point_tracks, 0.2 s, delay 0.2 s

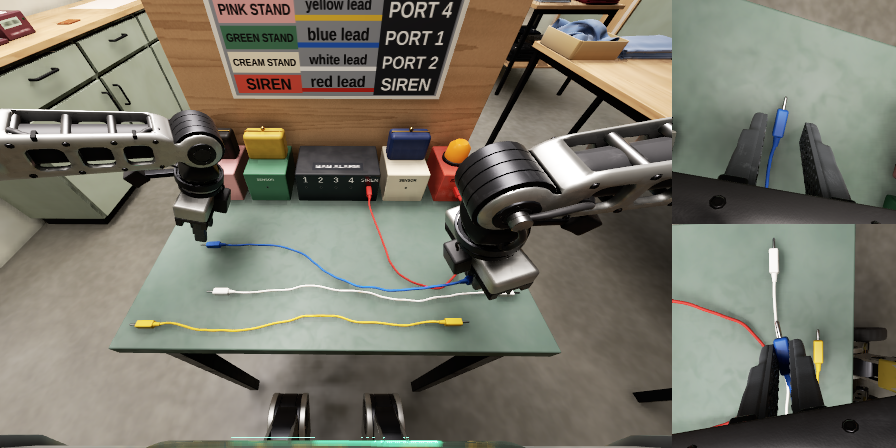R 216 81 378, 34 55 77, 20 76 -63, 11. L -266 9 494, -34 61 72, -3 -77 64, 29. Base. Head 0 50. Camera 450, 0 -64 -77
0: (485.7, 236.2, 0.286)
1: (470.0, 266.9, 0.388)
2: (481.1, 284.7, 0.368)
10: (199.7, 184.4, 0.408)
11: (206.7, 218.2, 0.510)
12: (199.2, 237.2, 0.479)
base: (0.000, 0.000, 0.000)
head: (0.001, 0.879)

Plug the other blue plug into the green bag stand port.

0: (485.7, 236.1, 0.286)
1: (471.9, 269.8, 0.384)
2: (479.1, 281.4, 0.372)
10: (204.9, 194.8, 0.427)
11: (210.6, 225.9, 0.527)
12: (203.8, 243.8, 0.498)
